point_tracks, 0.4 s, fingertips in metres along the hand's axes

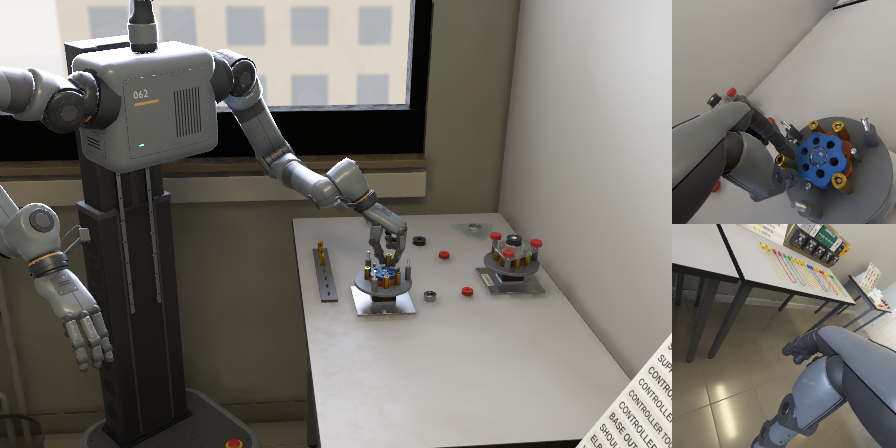R -440 210 1316, -1 92 40, 71 29 -64, 96, tips 17 -13 122, 29 106 123, 6 107 125, -18 107 121. L 125 83 1784, 2 93 36, -98 -6 21, 2, tips 16 -33 123, 24 -58 125, 6 -44 69, -13 -41 62. Base. Camera 883, 1 -92 -40
0: (75.3, 282.3, 1.268)
1: (68.0, 330.2, 1.354)
2: (100.6, 356.3, 1.279)
3 thumb: (0.017, -0.013, 0.122)
4 index: (0.029, 0.106, 0.123)
5 middle: (0.006, 0.107, 0.125)
6 ring: (-0.018, 0.107, 0.121)
10: (388.2, 210.7, 1.740)
11: (383.3, 257.8, 1.786)
12: (392.4, 258.4, 1.782)
13 thumb: (0.016, -0.033, 0.123)
14 index: (0.024, -0.058, 0.125)
15 middle: (0.006, -0.044, 0.069)
16 ring: (-0.013, -0.041, 0.062)
base: (0.000, 0.000, 0.000)

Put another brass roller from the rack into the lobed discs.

0: (75.4, 282.3, 1.268)
1: (68.1, 330.2, 1.354)
2: (100.6, 356.3, 1.279)
4 index: (0.029, 0.106, 0.124)
10: (388.1, 210.8, 1.740)
11: (382.1, 257.8, 1.786)
12: (393.3, 258.7, 1.781)
13 thumb: (0.016, -0.029, 0.123)
14 index: (0.025, -0.061, 0.125)
